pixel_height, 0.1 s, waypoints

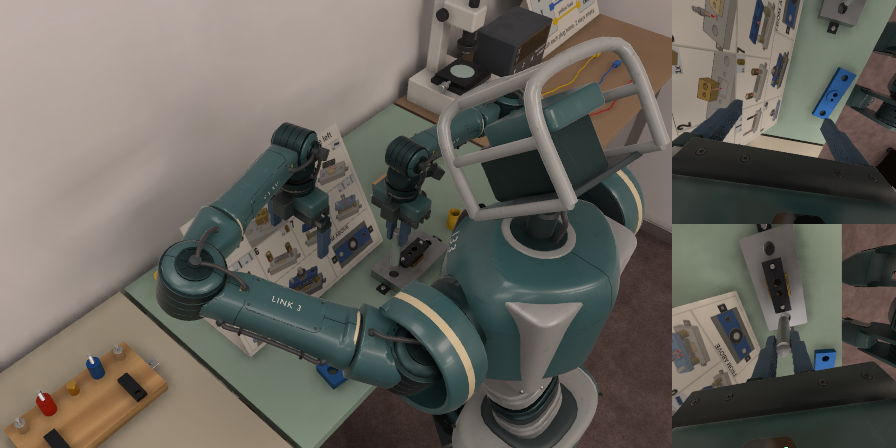R 133 929 885, 0 100 -1, 74 0 -67, 19. L -61 834 797, 0 100 0, 74 0 -67, 110. Base. Camera 1066, 1 71 70, 100 -1 0

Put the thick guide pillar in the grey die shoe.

R396243118499500500481 L298234231 B500500500
